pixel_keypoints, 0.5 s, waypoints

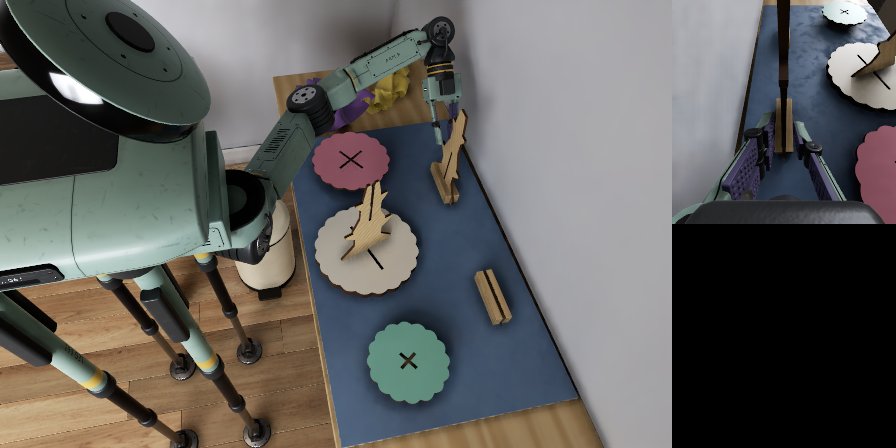R 277 -220 1194, 14 97 19, -98 16 -11, 23. Base. Camera 999, 0 -57 -82

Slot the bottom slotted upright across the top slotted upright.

R605310504616381504602384504 B500500500
